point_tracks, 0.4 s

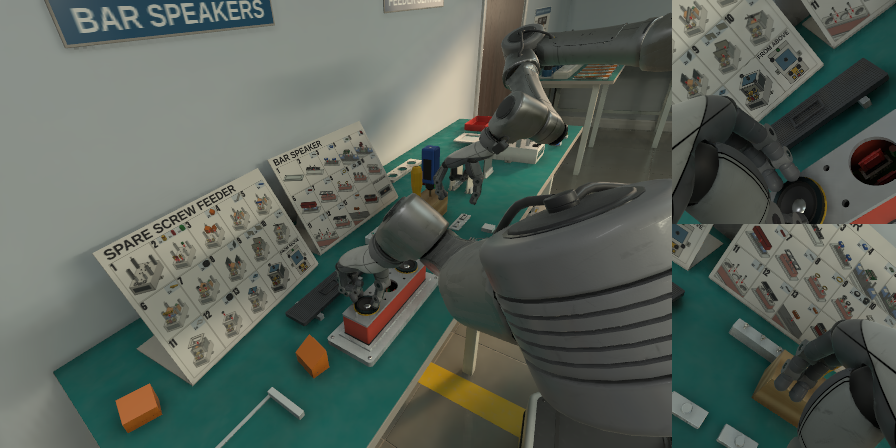R 304 -69 886, 9 87 49, -77 -25 58, 59, tips 13 14 134, 25 89 135, 7 88 135, -11 44 71. L 59 144 700, 10 86 49, 77 25 -58, 27, tips 15 -30 134, 25 -72 136, 7 -73 135, -11 -44 71. Base. Camera 565, -11 -87 -49
0: (460.5, 148.9, 0.827)
1: (472.4, 198.7, 0.863)
2: (441.6, 192.3, 0.909)
3: (0.013, 0.014, 0.134)
4: (0.025, 0.089, 0.135)
5: (0.007, 0.088, 0.135)
6: (-0.011, 0.044, 0.071)
10: (361.3, 245.5, 0.641)
11: (374.7, 300.5, 0.687)
12: (355.4, 291.8, 0.714)
13: (0.015, -0.030, 0.134)
14: (0.025, -0.072, 0.136)
15: (0.007, -0.073, 0.135)
16: (-0.011, -0.044, 0.071)
base: (0.000, 0.000, 0.000)

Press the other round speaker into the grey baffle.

0: (460.1, 149.0, 0.827)
1: (472.1, 198.8, 0.863)
2: (441.3, 192.4, 0.909)
3: (0.012, 0.013, 0.134)
6: (-0.011, 0.044, 0.072)
10: (356.1, 238.2, 0.616)
11: (371.7, 296.4, 0.660)
12: (349.1, 286.3, 0.691)
13: (0.015, -0.028, 0.135)
14: (0.025, -0.074, 0.136)
15: (0.007, -0.074, 0.135)
16: (-0.011, -0.044, 0.072)
